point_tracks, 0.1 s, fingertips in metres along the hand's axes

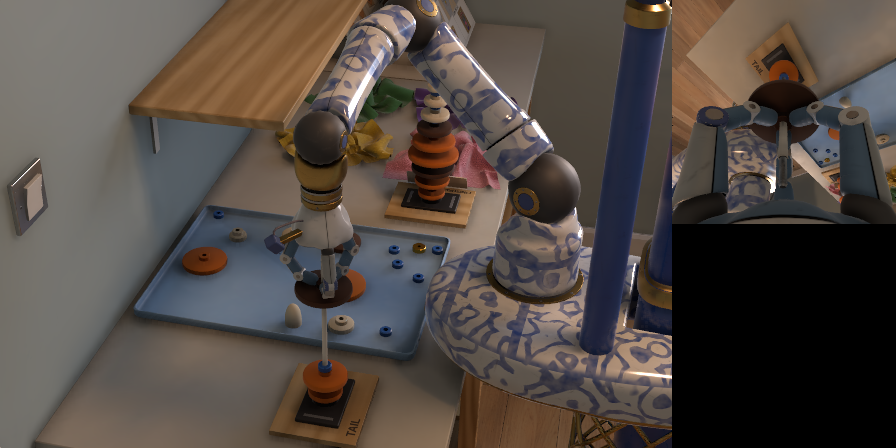R -19 93 1612, 1 85 53, -20 -52 83, 16, tips 0 -17 132, 14 8 131, -14 8 131. Base. Camera 1184, -1 -84 -54
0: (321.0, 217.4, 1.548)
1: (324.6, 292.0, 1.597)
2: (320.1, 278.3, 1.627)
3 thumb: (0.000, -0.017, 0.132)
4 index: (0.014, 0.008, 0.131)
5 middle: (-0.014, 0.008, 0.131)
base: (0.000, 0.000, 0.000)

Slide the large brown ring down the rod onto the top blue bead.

0: (320.9, 217.3, 1.548)
1: (323.6, 289.1, 1.603)
2: (320.8, 281.0, 1.621)
3 thumb: (0.000, -0.016, 0.131)
4 index: (0.012, 0.007, 0.131)
5 middle: (-0.012, 0.007, 0.131)
